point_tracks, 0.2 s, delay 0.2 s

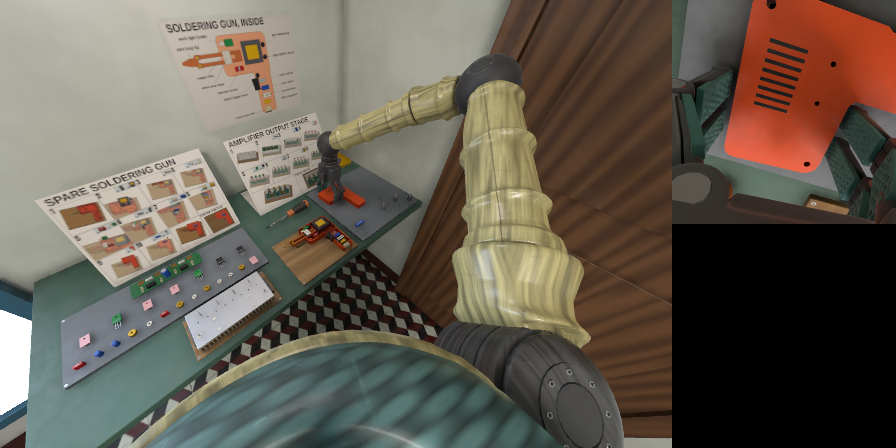R -25 -131 977, 0 68 73, 71 51 -48, 88. Base. Head -27 47. Camera 1455, 0 -68 -73
0: (328.7, 169.3, 0.889)
1: (320.8, 187.4, 1.003)
2: (338.2, 198.6, 0.951)
base: (0.000, 0.000, 0.000)
head: (-0.463, 0.819)

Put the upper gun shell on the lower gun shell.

0: (328.7, 169.4, 0.889)
1: (322.3, 188.4, 0.999)
2: (336.6, 197.7, 0.956)
head: (-0.460, 0.818)
